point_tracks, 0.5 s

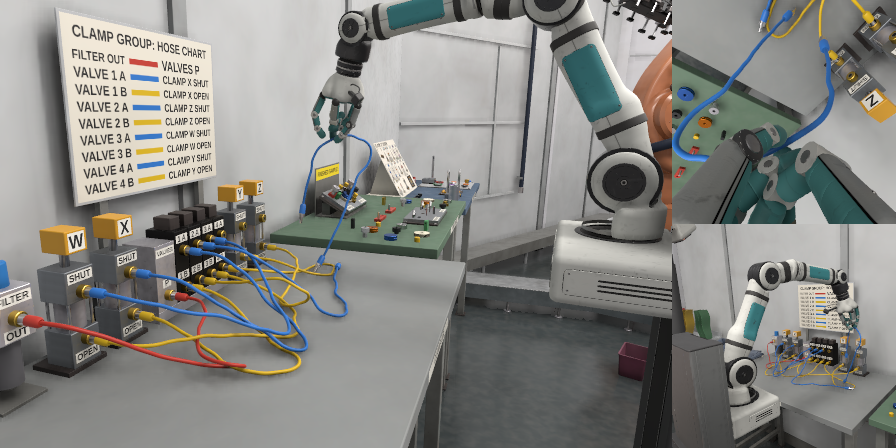R -3 -218 1244, -21 87 44, -77 -42 48, 16, tips 0 -10 149, -20 6 93, 17 23 147, -6 8 148, 12 4 124. Base. Camera 393, 1 -98 -22
0: (344.1, 85.5, 1.191)
1: (339.3, 136.5, 1.235)
2: (328.0, 131.5, 1.253)
3: (0.000, -0.010, 0.149)
4: (-0.020, 0.006, 0.093)
5: (0.017, 0.023, 0.147)
6: (-0.006, 0.008, 0.148)
7: (0.012, 0.004, 0.124)
base: (0.000, 0.000, 0.000)

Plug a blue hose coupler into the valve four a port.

0: (337.4, 69.9, 1.164)
1: (329.6, 121.8, 1.210)
2: (324.0, 118.9, 1.223)
3: (0.000, -0.005, 0.146)
6: (-0.004, 0.004, 0.146)
7: (0.013, 0.005, 0.122)
